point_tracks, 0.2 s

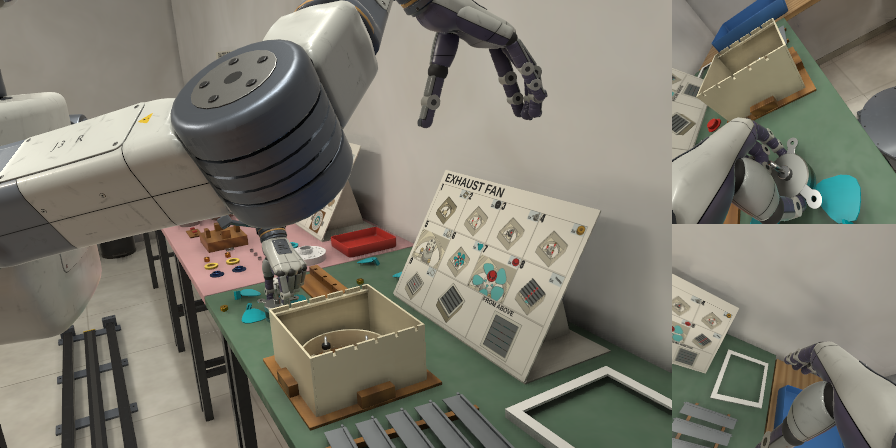R 160 -129 669, 8 95 29, 98 -13 14, 96, tips 15 -12 123, 21 106 124, 4 106 125, -13 107 122, -28 104 102. L -123 170 1230, -4 98 21, -54 -20 82, 33, tips 15 -11 124, 16 -75 125, 6 -44 66, -10 -40 59, -21 -40 53. Base. Camera 1346, -8 -95 -29
0: (472.6, 0.5, 0.634)
1: (425.7, 116.5, 0.660)
2: (520.9, 106.3, 0.677)
3: (0.015, -0.012, 0.123)
4: (0.021, 0.106, 0.124)
5: (0.004, 0.106, 0.125)
6: (-0.013, 0.107, 0.122)
7: (-0.028, 0.104, 0.102)
10: (278.5, 248.2, 1.205)
11: (271.6, 299.1, 1.252)
12: (283.2, 306.9, 1.208)
13: (0.015, -0.011, 0.124)
14: (0.016, -0.075, 0.125)
15: (0.006, -0.044, 0.066)
16: (-0.010, -0.040, 0.059)
17: (-0.021, -0.040, 0.053)
base: (0.000, 0.000, 0.000)

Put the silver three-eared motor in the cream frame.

0: (472.3, 0.8, 0.634)
1: (425.4, 116.7, 0.660)
2: (520.7, 106.5, 0.677)
10: (278.1, 246.1, 1.202)
11: (272.7, 298.2, 1.243)
12: (281.1, 303.8, 1.212)
13: (0.017, -0.040, 0.119)
14: (0.019, -0.046, 0.117)
15: (0.006, -0.044, 0.064)
16: (-0.010, -0.041, 0.058)
17: (-0.021, -0.041, 0.052)
